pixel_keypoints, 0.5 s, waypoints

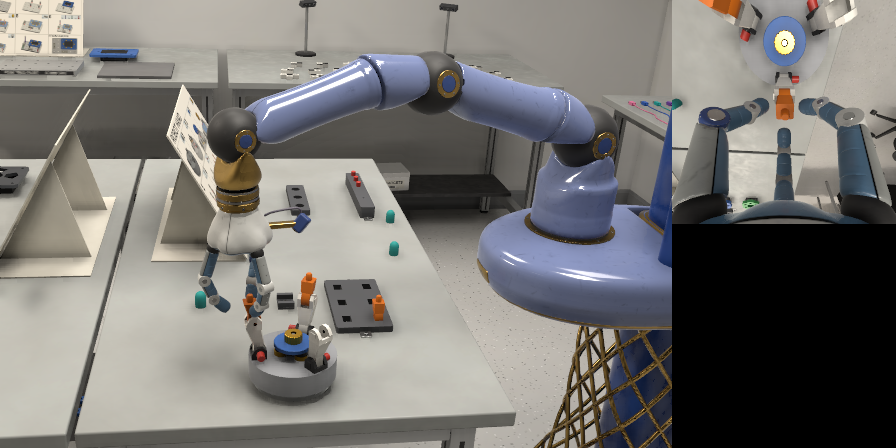R -136 112 1158, 0 92 38, -29 37 -88, 39, tips 0 -28 147, 24 14 146, -23 14 146. Base. Camera 1526, 4 -92 -39

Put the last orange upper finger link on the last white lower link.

R427444509440546509418570509t500500500i500500500m499500500 B500500500
